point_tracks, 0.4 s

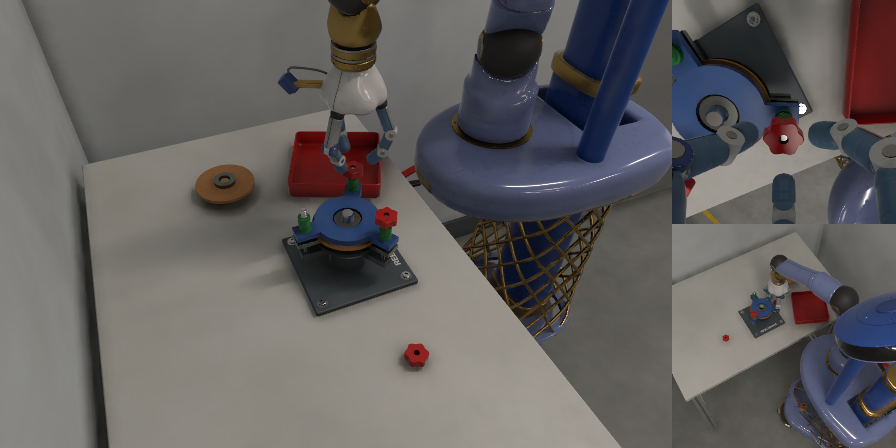R 26 -105 808, 2 73 69, 58 -57 58, 42, tips 0 -29 147, 25 14 147, -25 14 146. Camera 647, -1 -73 -69
0: (352.4, 80.9, 0.725)
1: (340.1, 163.4, 0.790)
2: (363.2, 143.4, 0.826)
3: (0.000, -0.029, 0.147)
4: (0.025, 0.014, 0.147)
5: (-0.025, 0.014, 0.146)

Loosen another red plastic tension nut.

0: (352.3, 95.6, 0.740)
1: (345.7, 170.4, 0.813)
2: (357.8, 159.7, 0.832)
3: (0.000, -0.015, 0.147)
4: (0.012, 0.007, 0.147)
5: (-0.014, 0.008, 0.146)
